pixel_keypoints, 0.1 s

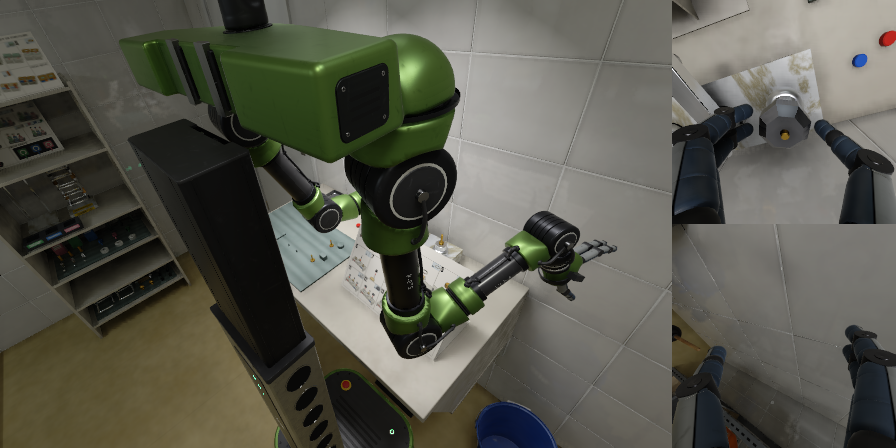R 611 117 782, 88 16 45, 33 -88 -34, 126, tips 0 -75 146, 12 74 147, -12 74 147. L 250 -31 1310, 13 78 61, -33 -55 77, 68, tips 0 43 145, 12 -42 146, -12 -42 147. Base. Camera 939, -12 -78 -61

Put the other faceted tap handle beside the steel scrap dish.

R721563500731606500767531500t500500500i500500500m500500500 L560450500556480497564495504t500495500i500505500m500505500 B500500500
